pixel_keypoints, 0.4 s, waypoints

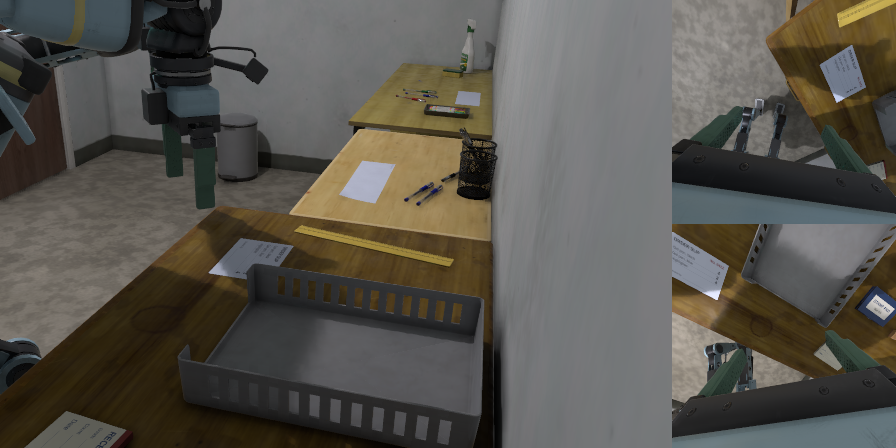R -179 -52 742, -4 92 40, 50 36 -79, 110. L -296 -231 1080, -4 92 40, 52 36 -77, 110. Camera 491, 5 -92 -40

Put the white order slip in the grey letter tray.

R371324610369437589381476619 L321195534336308534315287531
